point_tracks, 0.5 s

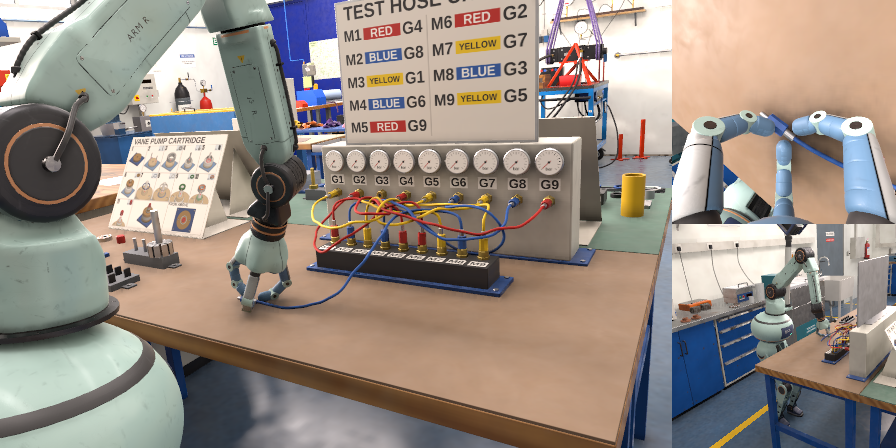R -155 141 992, -25 85 47, 78 47 -42, 22, tips 0 -20 131, 16 9 133, -16 9 132. Base. Camera 1179, -9 -96 -25
0: (263.0, 245.8, 0.936)
1: (242.4, 294.0, 1.001)
2: (258.8, 306.1, 0.983)
3: (0.000, -0.020, 0.131)
4: (0.016, 0.009, 0.133)
5: (-0.016, 0.009, 0.132)
base: (0.000, 0.000, 0.000)

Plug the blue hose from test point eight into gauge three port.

0: (263.1, 248.2, 0.937)
1: (244.4, 297.7, 1.000)
2: (257.4, 307.3, 0.986)
3: (0.000, -0.017, 0.133)
4: (0.011, 0.006, 0.133)
5: (-0.012, 0.007, 0.133)
